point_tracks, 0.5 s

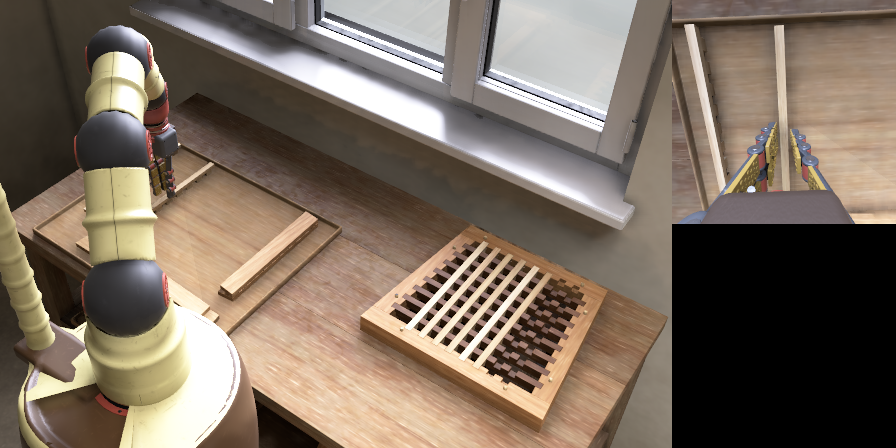R -413 -88 2051, 0 74 68, 80 41 -44, 20. Base. Camera 1388, 0 -73 -68
0: (157.4, 147.1, 1.969)
1: (158.5, 183.3, 2.060)
2: (170.3, 189.8, 2.042)
base: (0.000, 0.000, 0.000)

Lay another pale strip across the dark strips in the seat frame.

0: (157.7, 149.0, 1.974)
1: (158.7, 185.1, 2.064)
2: (170.5, 191.6, 2.046)
